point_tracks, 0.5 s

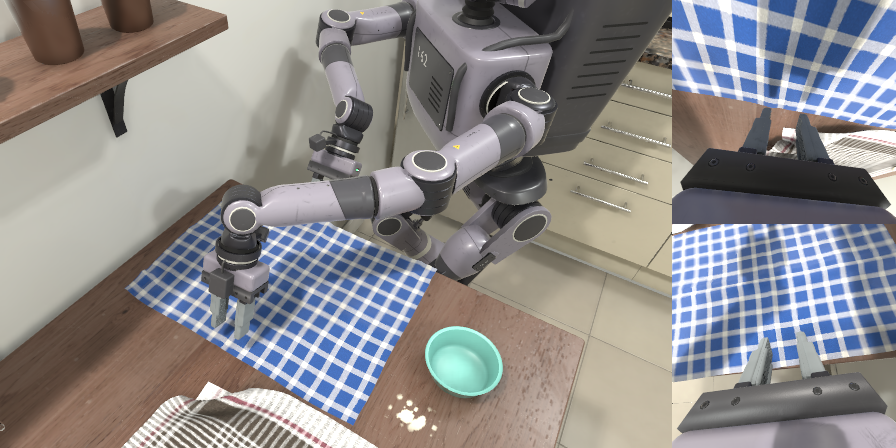R -35 -26 986, -34 93 15, -87 -37 33, 36. L -175 165 788, -18 89 41, 88 34 -34, 36. Camera 1486, 2 -71 -70
0: (337.9, 155.4, 0.968)
1: (329.7, 215.3, 0.977)
2: (306.5, 205.5, 0.995)
10: (236.2, 260.2, 0.739)
11: (243.2, 329.4, 0.779)
12: (215.8, 315.6, 0.798)

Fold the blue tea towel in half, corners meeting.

0: (339.5, 157.9, 0.970)
1: (331.3, 217.7, 0.979)
2: (308.1, 207.8, 0.997)
10: (236.1, 262.8, 0.743)
11: (242.4, 331.7, 0.783)
12: (215.5, 317.6, 0.802)
